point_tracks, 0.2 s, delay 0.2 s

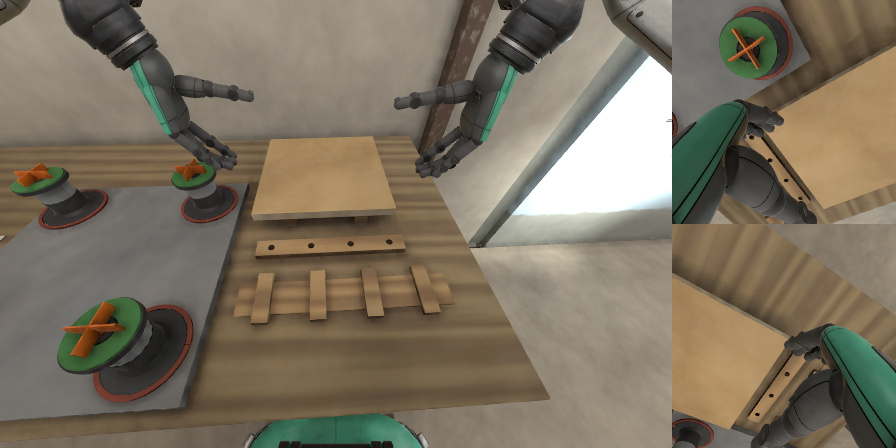R 128 -145 370, -86 27 43, 50 60 63, 96, tips 15 -12 123, 21 106 124, 4 107 125, -13 107 122, -28 104 103. L -170 -163 385, 85 20 49, 50 -63 -59, 96, tips 15 12 123, 21 -106 124, 4 -106 125, -12 -107 121, -28 -104 102. Base. Head 0 32. Camera 369, 0 -65 -76
0: (497.3, 98.7, 0.319)
1: (401.3, 102.6, 0.334)
2: (421.2, 162.3, 0.407)
3: (0.015, -0.012, 0.123)
4: (0.021, 0.106, 0.124)
5: (0.004, 0.107, 0.125)
6: (-0.013, 0.107, 0.122)
7: (-0.028, 0.104, 0.103)
10: (148.7, 94.2, 0.327)
11: (244.9, 95.2, 0.351)
12: (229.0, 155.5, 0.420)
13: (0.015, 0.012, 0.123)
14: (0.021, -0.106, 0.124)
15: (0.004, -0.106, 0.125)
16: (-0.012, -0.107, 0.121)
17: (-0.028, -0.104, 0.102)
base: (0.000, 0.000, 0.000)
head: (0.000, 0.558)

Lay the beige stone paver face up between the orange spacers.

0: (492.3, 95.6, 0.325)
1: (399.8, 106.2, 0.347)
2: (417.9, 156.1, 0.409)
3: (0.015, 0.002, 0.124)
4: (0.021, 0.092, 0.126)
5: (0.004, 0.094, 0.125)
6: (-0.012, 0.094, 0.122)
7: (-0.028, 0.094, 0.108)
10: (152.6, 91.4, 0.333)
11: (245.2, 100.9, 0.366)
12: (231.4, 148.3, 0.420)
13: (0.015, -0.004, 0.124)
14: (0.021, -0.090, 0.125)
15: (0.004, -0.093, 0.125)
16: (-0.012, -0.094, 0.121)
17: (-0.027, -0.095, 0.106)
